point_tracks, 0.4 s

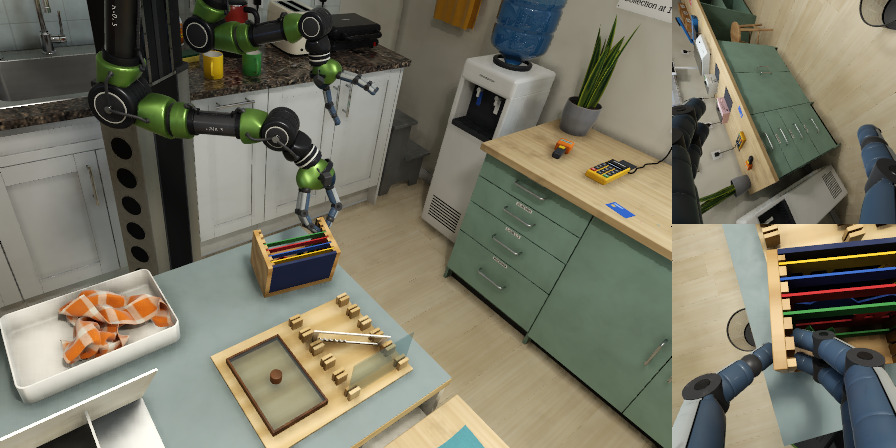R -35 5 1086, 9 97 21, -90 16 -40, 10, tips 0 -14 145, 12 14 146, -12 14 146. L 50 -334 1340, 67 71 21, -66 45 60, 126, tips 0 75 145, 12 -74 147, -12 -74 147. Base. Camera 779, 12 -79 -60
0: (314.7, 172.6, 1.061)
1: (325.6, 223.9, 1.092)
2: (313.5, 226.1, 1.079)
3: (0.000, -0.014, 0.145)
4: (0.012, 0.014, 0.146)
5: (-0.012, 0.014, 0.146)
10: (324.0, 70.9, 1.314)
11: (335.5, 119.1, 1.383)
12: (371.2, 88.1, 1.296)
13: (0.000, 0.075, 0.145)
14: (0.012, -0.074, 0.147)
15: (-0.012, -0.074, 0.147)
base: (0.000, 0.000, 0.000)

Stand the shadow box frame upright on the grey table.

0: (307.2, 173.6, 1.101)
1: (319.4, 224.1, 1.111)
2: (311.6, 225.5, 1.102)
3: (0.000, 0.007, 0.136)
4: (0.012, -0.003, 0.139)
5: (-0.012, -0.003, 0.139)
10: (324.1, 70.9, 1.314)
11: (335.5, 119.1, 1.383)
12: (371.3, 88.2, 1.296)
